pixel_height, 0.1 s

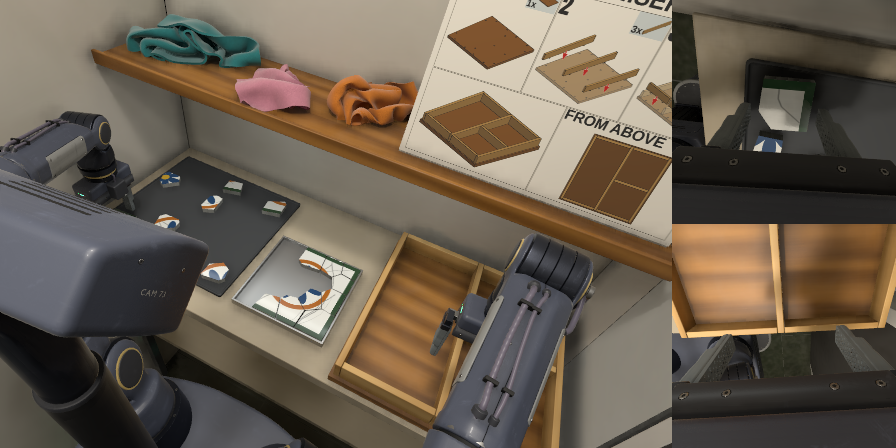R 274 544 278, 0 100 0, 91 0 -41, 110. L -426 684 660, 0 100 0, 37 0 93, 71. Base. Camera 717, 8 70 71, 99 -12 0

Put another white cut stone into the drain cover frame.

R474362173500500500500 L116217027
